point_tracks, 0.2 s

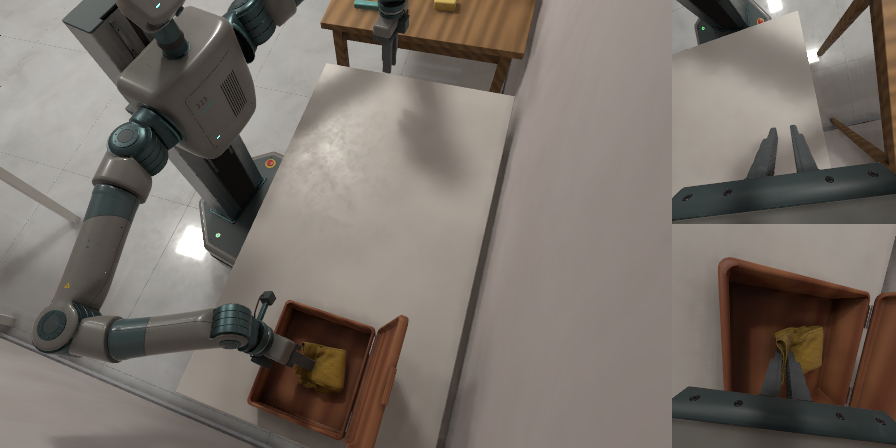R -69 327 973, 50 51 70, 77 11 -63, 8. L 154 -461 1197, 8 47 88, 44 -81 39, 24. Base. Camera 1042, -11 -41 -90
0: (274.6, 346.8, 0.890)
1: (301.3, 360.3, 0.982)
2: (310.0, 364.2, 0.964)
10: (389.7, 26.7, 1.091)
11: (391.3, 58.5, 1.205)
12: (385.4, 68.6, 1.188)
base: (0.000, 0.000, 0.000)

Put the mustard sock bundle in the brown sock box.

0: (272.8, 346.3, 0.892)
1: (299.9, 360.1, 0.984)
2: (307.5, 363.5, 0.968)
